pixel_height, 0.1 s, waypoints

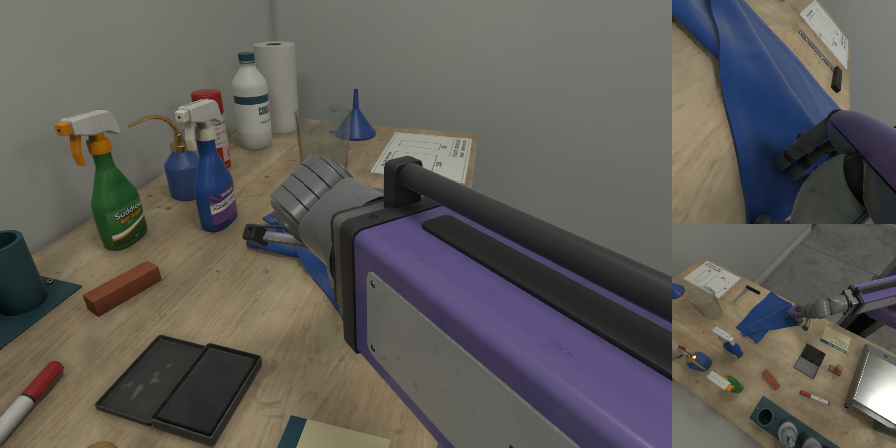R 27 388 459, 10 99 -5, 37 1 93, 45, tips 15 18 122, 21 78 123, 4 77 123, -13 77 120, -27 79 107. Camera 405, -1 50 86, 100 1 0

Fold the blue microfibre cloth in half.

R358301013500500500490t500506500i500495500m500495500r500494500l500495501
